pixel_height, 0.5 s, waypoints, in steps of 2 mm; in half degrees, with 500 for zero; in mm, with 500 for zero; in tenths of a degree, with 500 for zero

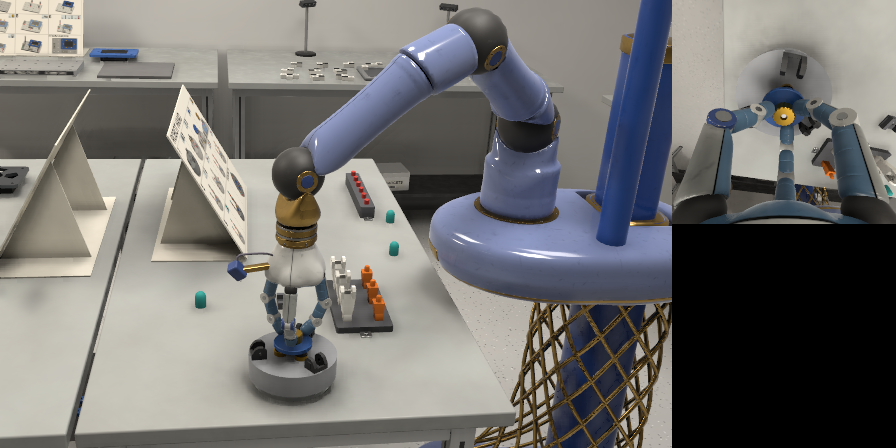R -37 617 1038, 0 100 0, 11 0 99, 26, tips 0 -21 146, 19 9 146, -16 14 146. Base. Camera 1526, 2 39 92, 100 -4 0

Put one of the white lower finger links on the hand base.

R292329455500500500518t500490500i506505500m491501500 B500500500
